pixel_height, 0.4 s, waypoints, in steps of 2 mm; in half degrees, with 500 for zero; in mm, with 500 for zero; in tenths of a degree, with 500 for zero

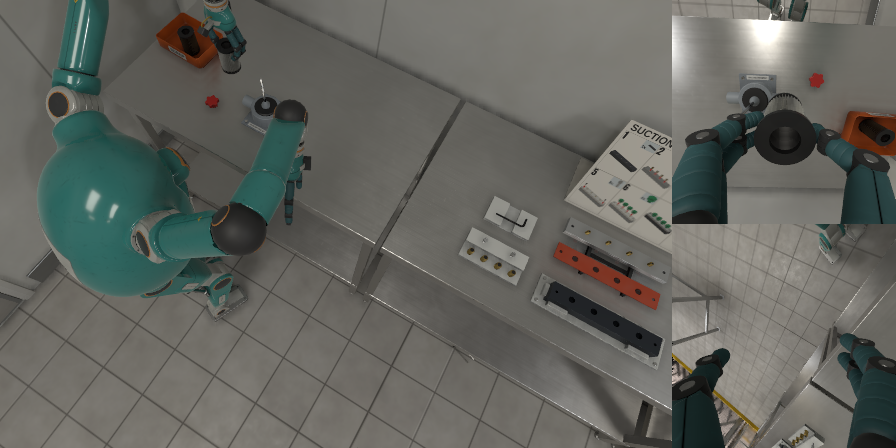R -74 939 450, -3 91 -41, 5 41 91, 122, tips 0 -70 145, 12 69 146, -12 69 146. L -276 909 915, -1 100 -1, -85 -1 52, 47, tips 0 35 145, 12 -29 146, -12 -30 146. Base. Camera 2088, 4 92 38, 100 -4 0

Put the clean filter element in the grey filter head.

R291199574500500500501t500500500i500499500m500500501 L256055589500500499485t500465486i500529490m500530490 B500500500
